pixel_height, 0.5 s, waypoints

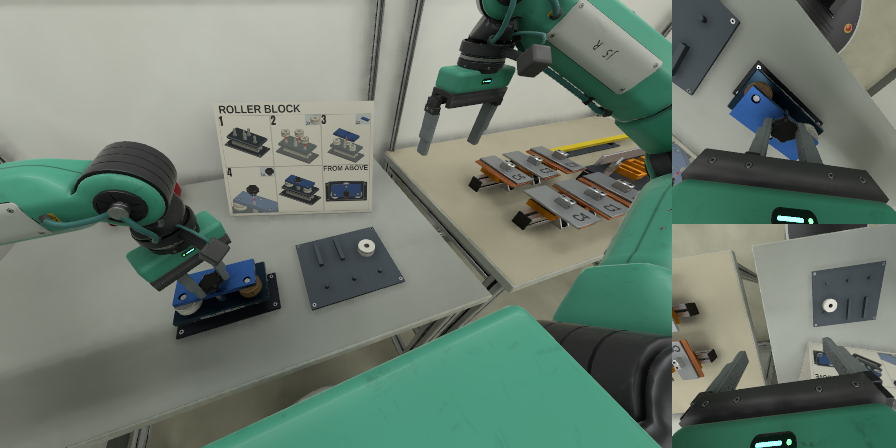R 218 199 411, 0 100 0, -93 0 -36, 110. L -220 353 201, 0 100 0, -62 0 -78, 35. Base. Camera 464, 0 72 70, 100 0 0

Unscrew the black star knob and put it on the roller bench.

R449141265 L209280111500377501465 B500500500
